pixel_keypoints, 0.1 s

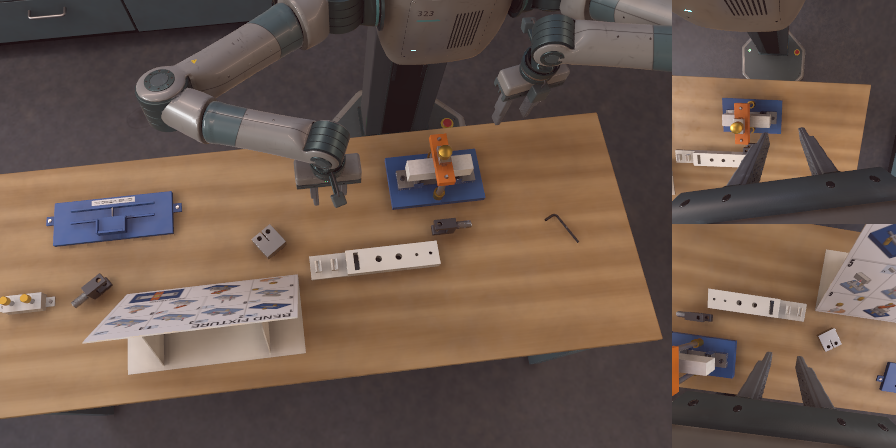R -16 -59 1283, 0 32 95, -99 11 -4, 44. L 382 -240 1271, 0 32 95, 95 -29 10, 54. Base. Camera 1413, 0 -32 -95

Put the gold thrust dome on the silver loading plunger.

done
